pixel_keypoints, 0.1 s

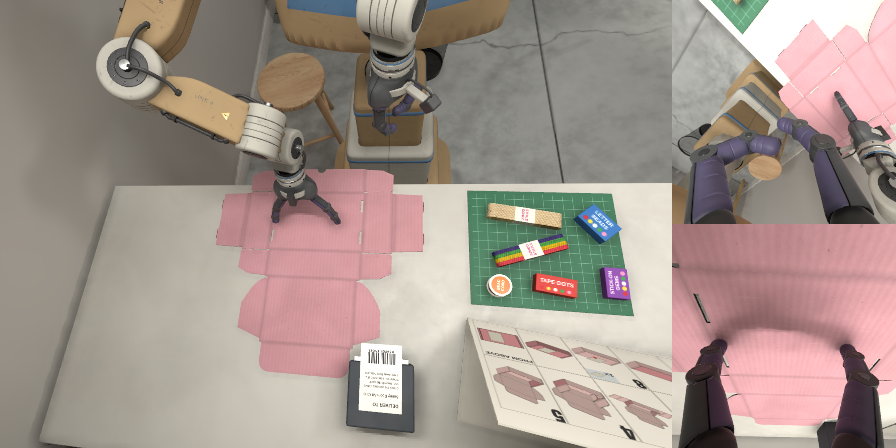R -72 -11 830, 12 57 81, 99 2 -16, 126, tips 0 -75 146, 0 75 146. L 101 -176 625, 15 33 93, -71 69 -13, 0, tips 0 0 146, 0 -11 108. Base. Camera 1573, -15 -34 -93

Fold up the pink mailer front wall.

R458443507442492506498492506t500507503i500492503 L557287518553363514560351516t500500500i500500501 B500500500
